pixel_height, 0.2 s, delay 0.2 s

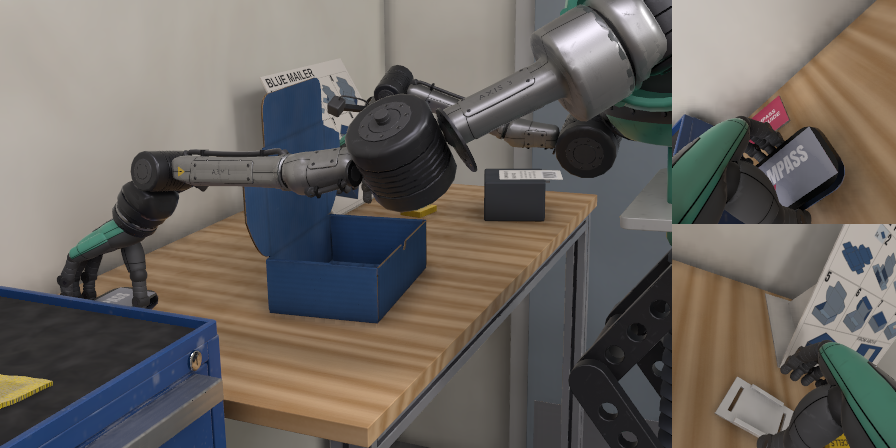R 19 410 1722, -2 100 -1, -50 0 86, 72, tips 15 3 125, 21 90 126, 4 91 126, -13 91 122, -27 91 109. L -310 442 1228, -4 100 -4, 88 1 -47, 71, tips 15 -4 125, 21 -89 125, 4 -89 125, -13 -89 121, -28 -87 110. Base. Camera 484, -1 26 96, 100 3 0

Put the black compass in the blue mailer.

R353189074500500500501t500500500i500500500m500500500r500500500l500501500 L164272100500532500485t499487500i500507500m500505500r500503500 B500500500
